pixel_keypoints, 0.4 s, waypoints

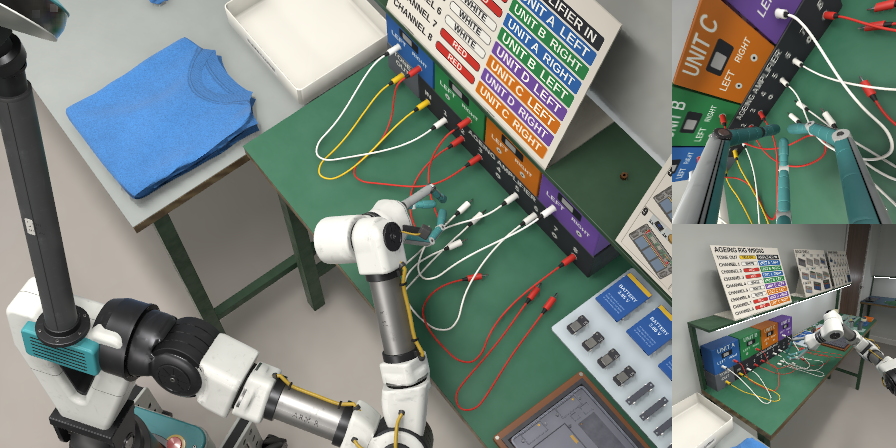R 187 -33 1967, 61 -20 77, -40 76 51, 14, tips 0 -13 199, 11 6 200, -12 6 200. Base. Camera 1829, -9 -46 -89

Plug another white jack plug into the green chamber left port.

R566502505606470504597494505t500500500i500500500m500500500 B500500500
